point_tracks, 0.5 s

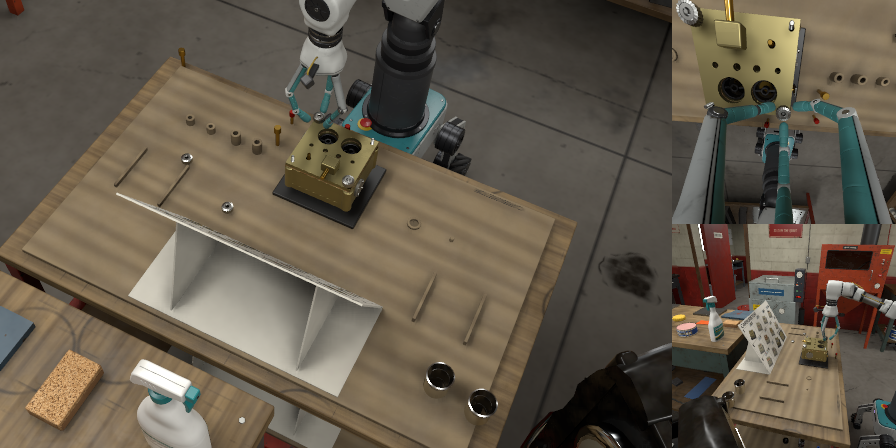R -33 -212 1499, -7 56 83, -63 -66 40, 31, tips 0 -22 200, 19 11 199, -19 11 200. Base. Camera 1250, 7 -56 -83
0: (321.5, 70.8, 1.400)
1: (326.5, 123.1, 1.489)
2: (310.2, 107.3, 1.510)
3: (0.000, -0.022, 0.200)
4: (0.019, 0.011, 0.199)
5: (-0.019, 0.011, 0.200)
base: (0.000, 0.000, 0.000)

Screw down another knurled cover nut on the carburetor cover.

0: (320.9, 71.0, 1.397)
1: (321.4, 119.0, 1.491)
2: (313.9, 111.7, 1.501)
3: (0.000, -0.010, 0.197)
4: (0.007, 0.004, 0.196)
5: (-0.005, 0.003, 0.196)
